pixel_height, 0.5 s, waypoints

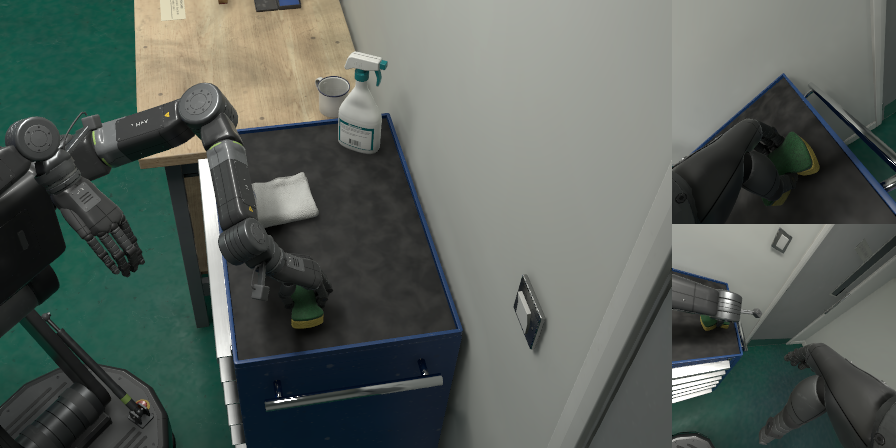R -367 1062 901, 0 100 0, 82 0 -57, 96, tips 15 -12 123, 21 106 124, 4 106 125, -13 107 122, -28 104 102. L -50 1331 976, 0 100 0, -99 0 -16, 30, tips 17 -28 123, 21 -72 125, 4 -74 124, -13 -74 122, -28 -74 109. Camera 1377, 1 74 67, 100 -1 0

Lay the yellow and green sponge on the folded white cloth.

R110244316500500500500 L302296067500500500495t498502501i500503500m500503501r500507500l500504500
